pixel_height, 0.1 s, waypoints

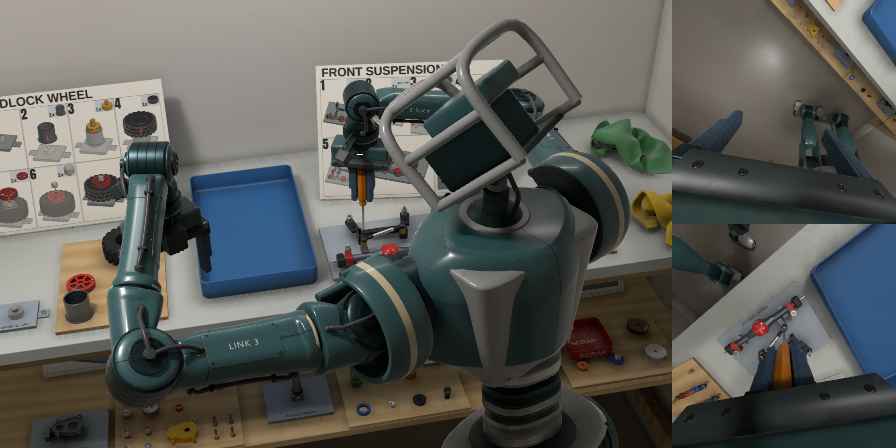R 16 1050 1578, 0 100 0, -98 0 20, 20. L -283 905 1139, 0 100 0, 79 0 62, 110. Base. Camera 1213, -2 58 81, 100 3 0

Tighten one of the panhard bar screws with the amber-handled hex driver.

R362193163500418500496 L171278308 B500500500
